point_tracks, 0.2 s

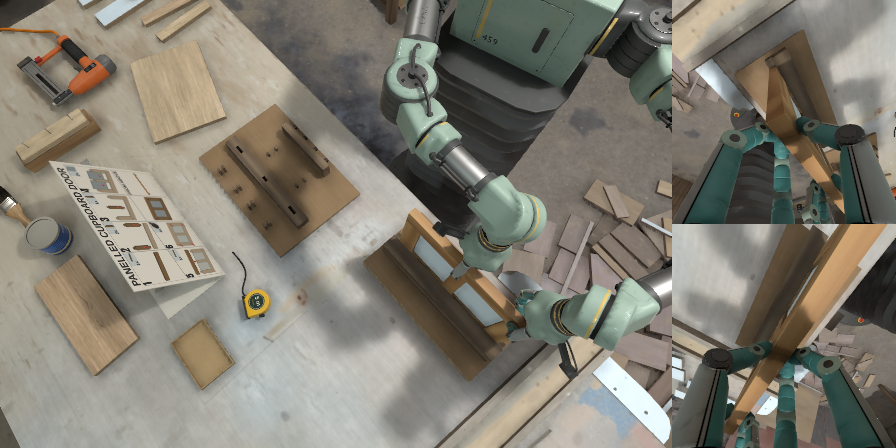R 277 83 881, 0 40 92, 77 -59 26, 10, tips 0 -23 146, 5 7 146, -4 7 147. L 369 186 844, -8 22 97, -76 62 -20, 11, tips 0 23 146, 6 -7 143, -6 -7 143. Base. Camera 1157, -4 -34 -94
0: (487.2, 242.4, 0.771)
1: (463.1, 267.6, 0.877)
2: (473.2, 258.6, 0.885)
3: (0.000, -0.023, 0.146)
4: (0.005, 0.007, 0.146)
5: (-0.004, 0.007, 0.147)
10: (554.8, 316.2, 0.727)
11: (514.4, 321.6, 0.841)
12: (525.0, 311.2, 0.847)
13: (0.000, 0.023, 0.146)
14: (0.006, -0.007, 0.143)
15: (-0.006, -0.007, 0.143)
base: (0.000, 0.000, 0.000)

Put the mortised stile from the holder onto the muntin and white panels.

0: (486.9, 242.3, 0.773)
1: (464.7, 265.9, 0.881)
2: (471.3, 260.0, 0.886)
3: (0.000, -0.019, 0.145)
4: (0.001, 0.003, 0.143)
5: (0.000, 0.003, 0.144)
10: (554.5, 316.6, 0.729)
11: (516.3, 320.2, 0.844)
12: (523.0, 313.5, 0.848)
13: (0.000, 0.018, 0.144)
14: (0.006, -0.004, 0.142)
15: (-0.006, -0.004, 0.142)
